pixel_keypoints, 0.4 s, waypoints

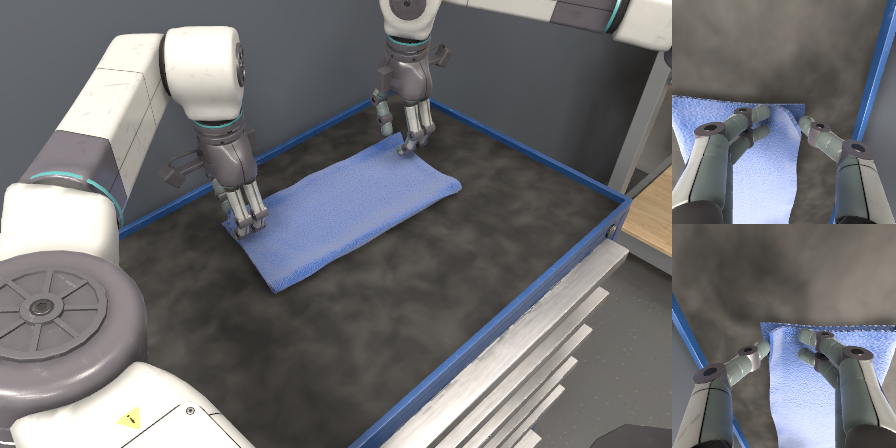R 97 -139 882, 0 67 74, 59 60 -54, 31, tips 0 -25 146, 12 24 147, -12 23 147. L -136 -11 770, 0 67 74, -59 -60 54, 31, tips 0 25 145, 12 -23 147, -12 -23 146. Camera 554, -5 -72 -70

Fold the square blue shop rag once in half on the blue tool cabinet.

R563227472541313481565344480t500494500i500506500m500506500 L379340467379422479401464476t500506500i500493500m500493500
